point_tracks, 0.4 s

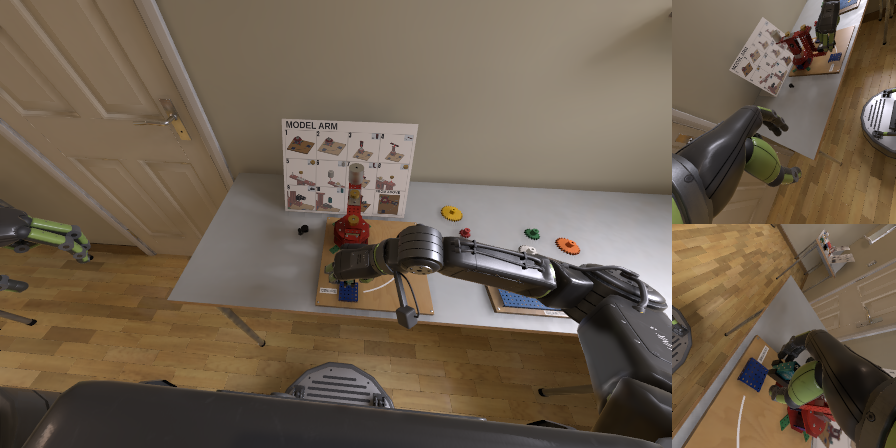R 33 130 536, 2 42 91, -100 -7 5, 44, tips 15 17 124, 24 76 126, 6 76 125, -10 40 66, -21 39 59. L -448 70 350, 0 64 77, -71 54 -45, 61, tips 15 -9 125, 24 -85 125, 7 -84 125, -10 -40 66, -22 -40 59. Base. Head 5 50. Camera 1395, 0 -64 -77
0: (351.2, 264.7, 0.427)
1: (362.2, 278.3, 0.535)
2: (335.7, 276.2, 0.538)
3: (0.015, 0.017, 0.124)
4: (0.024, 0.076, 0.126)
5: (0.006, 0.076, 0.125)
6: (-0.010, 0.040, 0.066)
7: (-0.021, 0.039, 0.059)
10: (-54.9, 216.8, 0.257)
11: (13.1, 284.8, 0.332)
12: (79.8, 252.2, 0.368)
13: (0.015, -0.009, 0.125)
14: (0.024, -0.085, 0.125)
15: (0.007, -0.084, 0.125)
16: (-0.010, -0.040, 0.066)
17: (-0.022, -0.040, 0.059)
base: (0.000, 0.000, 0.000)
head: (0.083, 0.880)

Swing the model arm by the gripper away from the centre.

0: (351.3, 264.7, 0.427)
1: (359.4, 278.0, 0.535)
2: (338.6, 276.3, 0.537)
3: (0.015, 0.024, 0.124)
4: (0.024, 0.067, 0.126)
5: (0.006, 0.068, 0.125)
7: (-0.022, 0.039, 0.060)
10: (-54.6, 216.7, 0.257)
11: (13.2, 284.8, 0.332)
12: (80.0, 252.2, 0.368)
16: (-0.010, -0.040, 0.065)
17: (-0.021, -0.039, 0.059)
head: (0.081, 0.880)
